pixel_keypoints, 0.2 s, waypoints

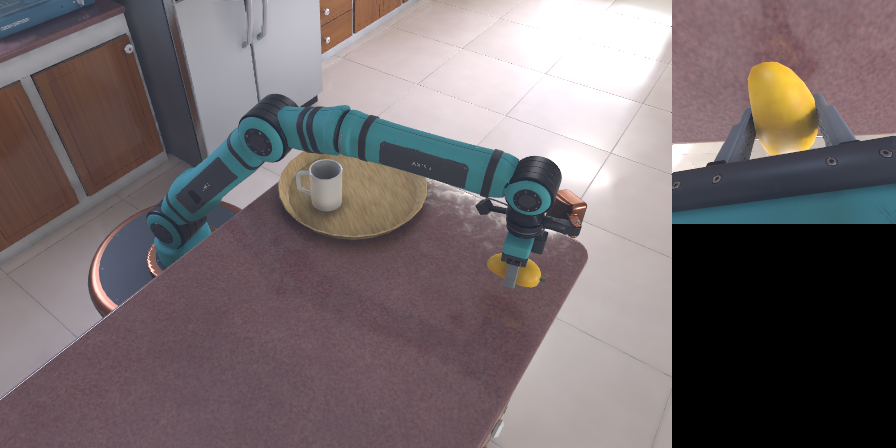R 367 95 1079, 8 73 68, 45 -64 62, 61. Camera 901, -2 -71 -71

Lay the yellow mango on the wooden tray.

R683494493669578495678540492
